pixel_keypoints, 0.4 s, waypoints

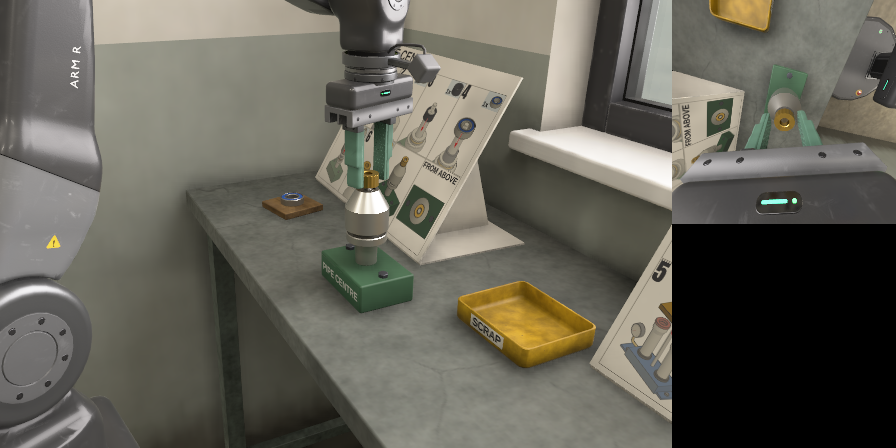R 41 -64 815, 0 92 39, -71 28 -65, 38. Base. Camera 425, 0 -92 -39

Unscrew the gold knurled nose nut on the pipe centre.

R533282499554423475509422524 B500500500
